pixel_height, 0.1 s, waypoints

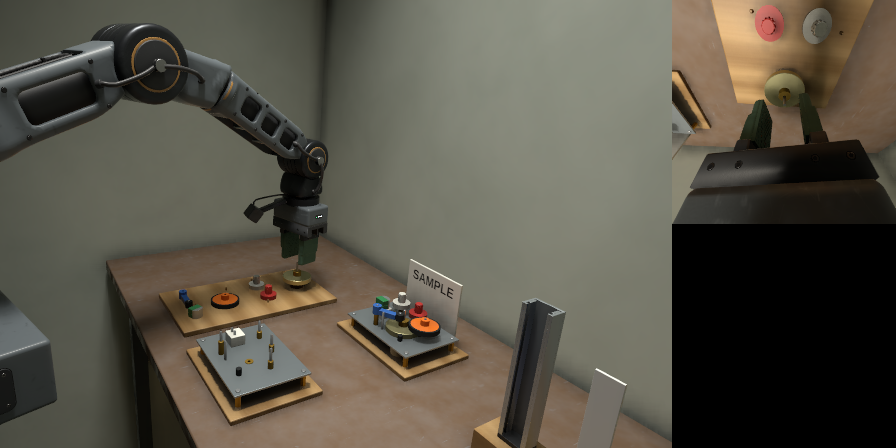R -52 345 898, 0 100 0, -74 0 67, 36. Base. Camera 422, 2 30 95, 100 -6 0

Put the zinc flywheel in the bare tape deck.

R297255074 B499500500
